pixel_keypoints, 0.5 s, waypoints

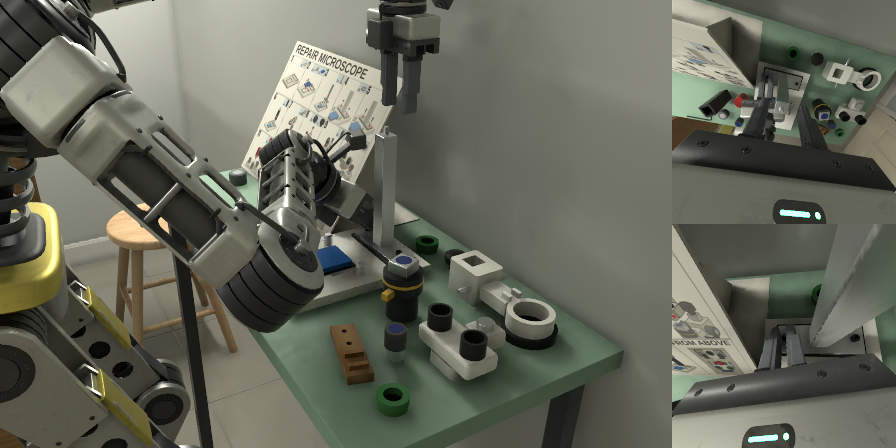R 51 -4 995, 57 42 70, 63 32 -71, 9. L 90 -176 877, 1 90 44, 48 39 -79, 40. Base. Camera 484, -1 -90 -44

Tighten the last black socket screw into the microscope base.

R477432529528492499532499502 L565184500574322500550308500 B500500500
